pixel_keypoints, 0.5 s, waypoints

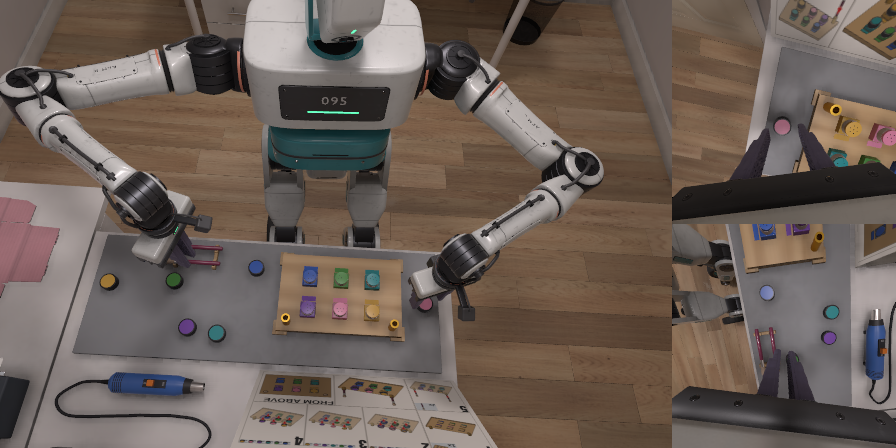R -313 69 903, -5 43 90, -32 85 -43, 13. L 203 166 965, -5 43 90, -95 26 -18, 52. Base. Camera 989, 5 -43 -90

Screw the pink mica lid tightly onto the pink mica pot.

R333513500354538500346558500 L602593531574624527602610527 B500500500
